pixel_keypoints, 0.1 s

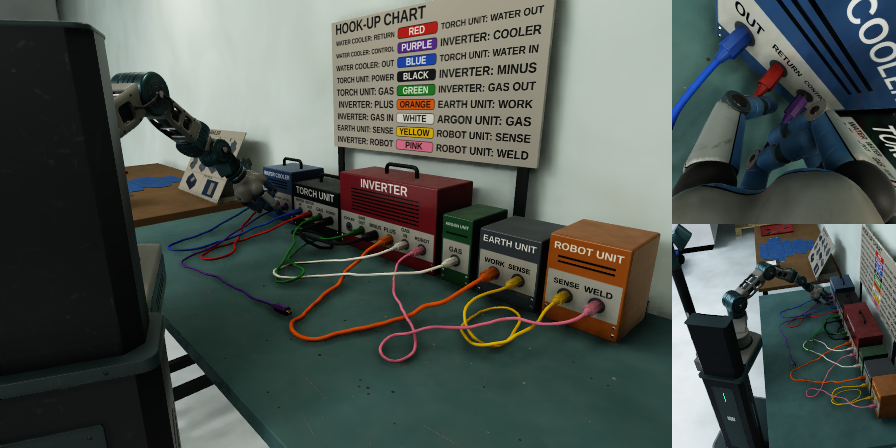R -199 -48 1375, 53 57 62, 64 21 -74, 27, tips 0 -24 159, -12 0 128, 0 22 157, 23 0 97. Base. Camera 391, -2 -96 -28

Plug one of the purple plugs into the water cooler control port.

R412440500432474503442478498t500500500i499500500m500500500r500500502 B500500500
